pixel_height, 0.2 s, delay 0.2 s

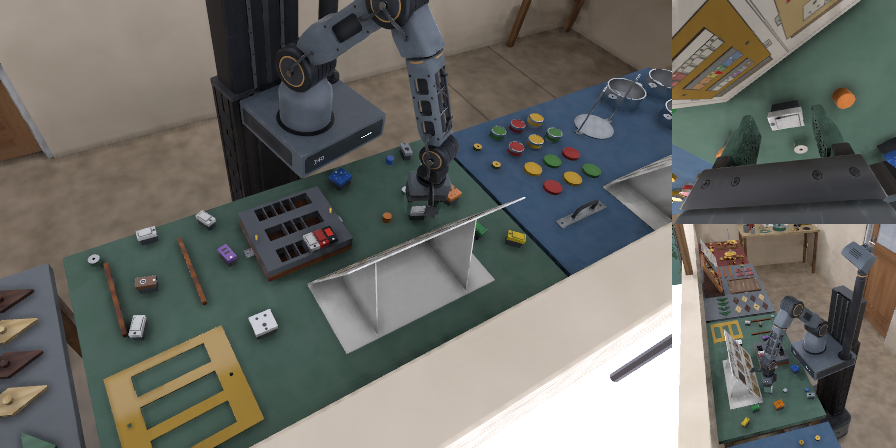R 278 860 763, 0 100 0, -100 0 -7, 64. Base. Camera 919, 5 78 63, 100 -6 0

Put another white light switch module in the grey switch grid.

R418209041500497500500 B500500500
